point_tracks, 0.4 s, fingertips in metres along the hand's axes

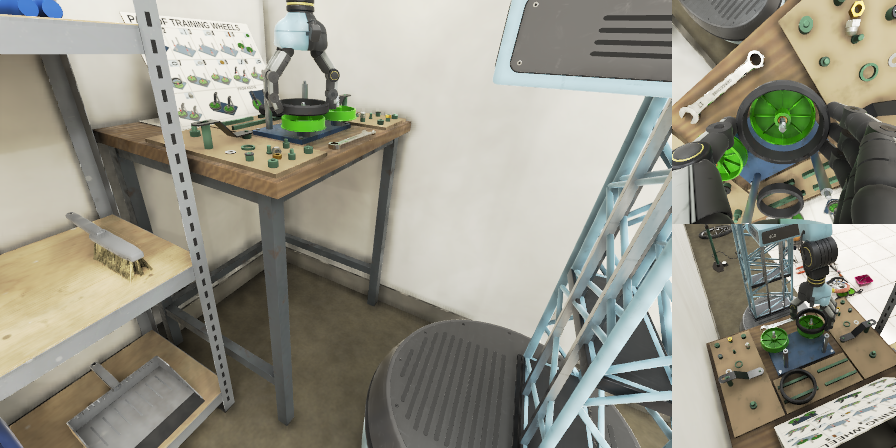R -81 -294 766, -3 88 48, -94 14 -32, 120, tips 0 -74 176, 30 63 178, 0 70 178, -30 63 178. Base. Camera 1012, 3 -87 -49
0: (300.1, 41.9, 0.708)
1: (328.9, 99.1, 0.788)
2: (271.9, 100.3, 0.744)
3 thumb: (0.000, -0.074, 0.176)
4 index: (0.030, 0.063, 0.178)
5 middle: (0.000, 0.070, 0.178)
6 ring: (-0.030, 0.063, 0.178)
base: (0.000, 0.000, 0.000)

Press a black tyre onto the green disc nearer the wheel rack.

0: (300.5, 43.2, 0.709)
1: (326.3, 100.2, 0.787)
2: (275.4, 101.3, 0.747)
3 thumb: (0.000, -0.050, 0.178)
4 index: (0.030, 0.051, 0.178)
5 middle: (0.000, 0.055, 0.179)
6 ring: (-0.030, 0.051, 0.178)
